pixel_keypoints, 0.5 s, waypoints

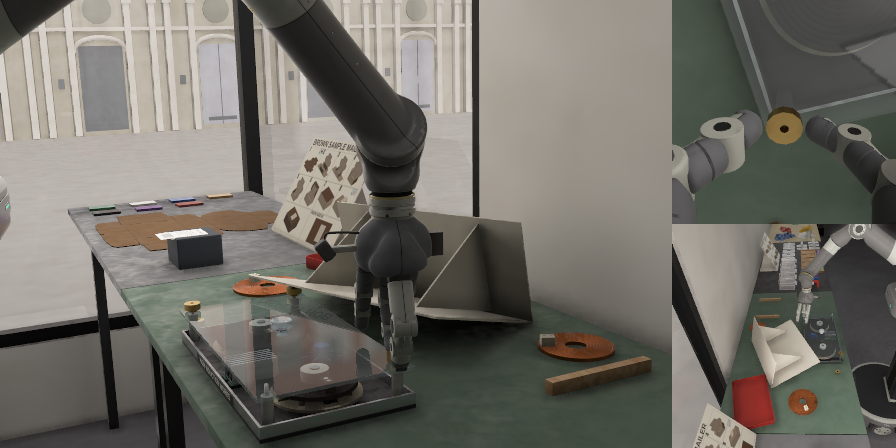R 80 161 1023, 4 98 19, -11 -19 98, 31, tips 0 -28 176, 30 109 169, 0 26 178, -30 112 167. Base. Camera 1292, -4 -98 -19

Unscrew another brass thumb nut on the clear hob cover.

R556547500541685511575671488t500500500i500514489m500500500r500512490 B500500500
